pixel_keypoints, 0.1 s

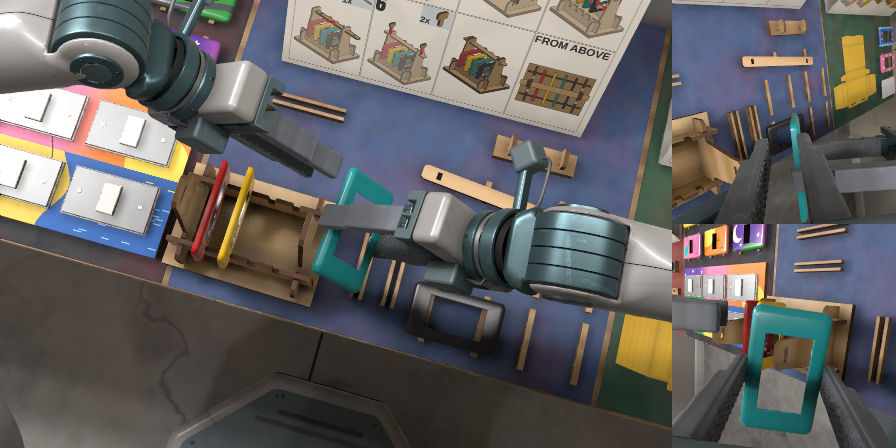R 23 9 819, -66 -7 75, 67 40 63, 69. L -20 -62 793, 64 34 69, 72 7 -69, 26. Base. Camera 1001, 2 -21 -98

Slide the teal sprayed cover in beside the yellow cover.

R599521496484488495534527491 L395329497499406493468406495 B500500500
